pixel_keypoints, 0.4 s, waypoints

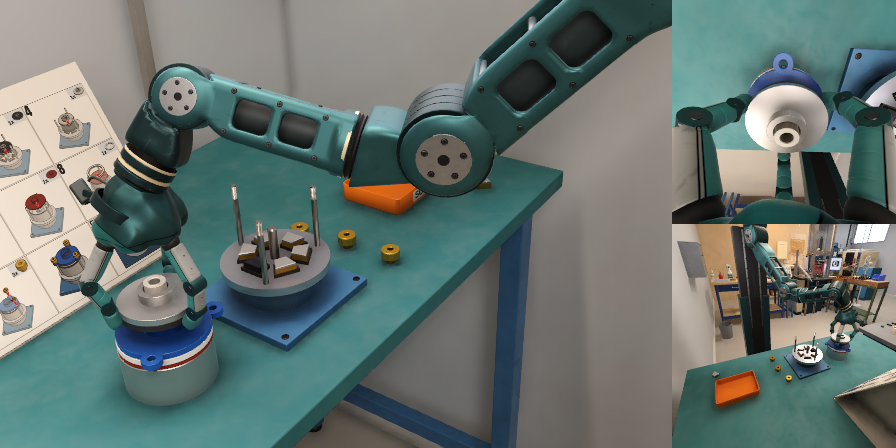R -199 89 919, 6 86 51, 90 -27 34, 83, tips 0 -49 152, 46 27 152, -41 24 152. Base. Camera 1494, -6 -86 -51

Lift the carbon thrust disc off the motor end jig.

R305484503285638505361604500t500514497i478485496m522489495 B500500500
